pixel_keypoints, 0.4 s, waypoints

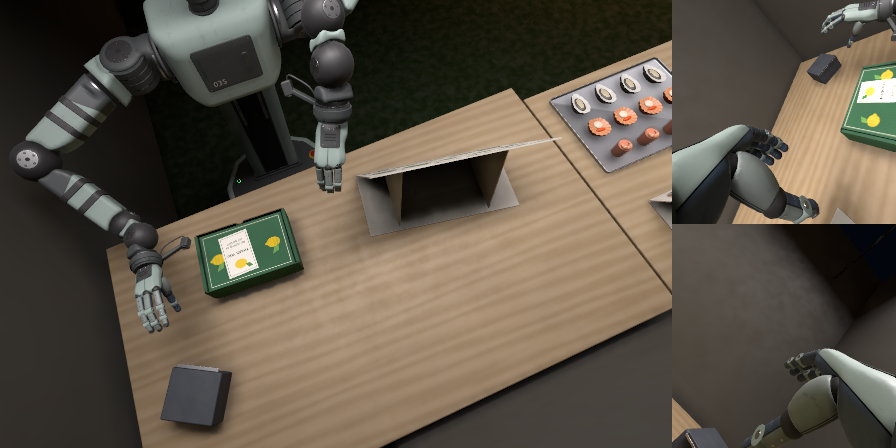R -347 192 763, 42 90 13, 15 7 -99, 81, tips 13 -12 103, 18 91 104, 4 91 104, -11 92 102. L -15 -107 721, 6 33 94, 8 -94 33, 62, tips 12 -2 105, 18 -76 105, 3 -76 105, -10 -77 102. Base. Camera 1732, -6 -36 -93

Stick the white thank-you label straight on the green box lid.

R307559500t500500500i500500500m500500500r500500500 L482366499491389501486447497t500500500i500500500m500500500r500500500 B500500500
